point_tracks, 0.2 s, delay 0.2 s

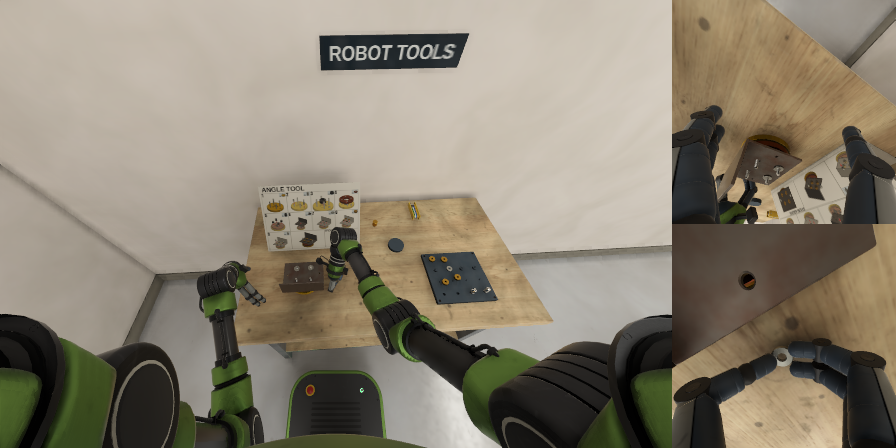R 1 238 933, 0 62 78, 36 -73 58, 11, tips 0 -16 128, 12 13 130, -12 12 131. L -305 224 829, 22 49 84, -50 -68 53, 126, tips 0 75 145, 12 -74 147, -12 -74 147. Base. Head 0 52. Camera 887, 0 -62 -79
0: (335.3, 266.7, 0.839)
1: (333.9, 283.5, 0.924)
2: (336.5, 277.0, 0.942)
3: (0.000, -0.016, 0.128)
4: (0.012, 0.013, 0.130)
5: (-0.012, 0.012, 0.131)
10: (232.8, 273.5, 0.728)
11: (246.7, 267.9, 0.868)
12: (258.8, 300.4, 0.790)
13: (0.000, 0.075, 0.145)
14: (0.012, -0.074, 0.147)
15: (-0.012, -0.074, 0.147)
base: (0.000, 0.000, 0.000)
head: (0.001, 0.901)

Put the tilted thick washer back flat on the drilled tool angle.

0: (337.9, 265.3, 0.841)
1: (336.0, 281.6, 0.928)
2: (339.2, 276.3, 0.943)
3: (0.000, -0.014, 0.127)
4: (0.012, 0.011, 0.130)
5: (-0.012, 0.011, 0.129)
head: (-0.001, 0.901)
